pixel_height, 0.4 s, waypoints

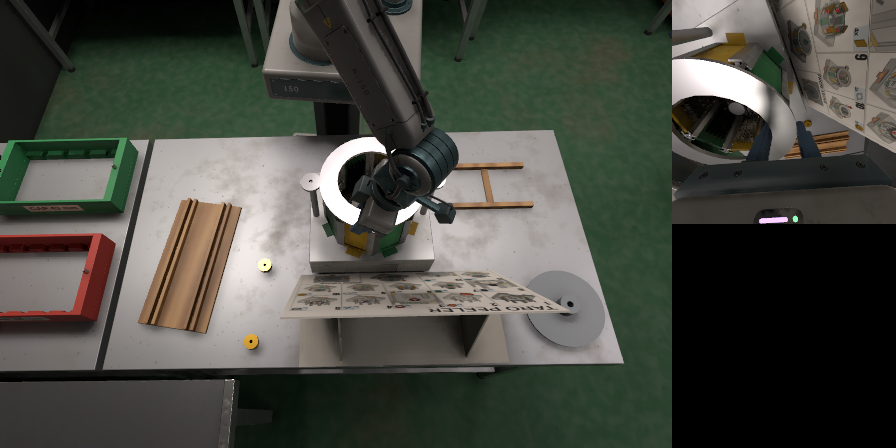R 28 639 316, -32 94 11, -29 1 -96, 34. Base. Camera 848, -2 90 43, 100 3 0

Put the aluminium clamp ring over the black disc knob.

R360218203501500500466 B500500500
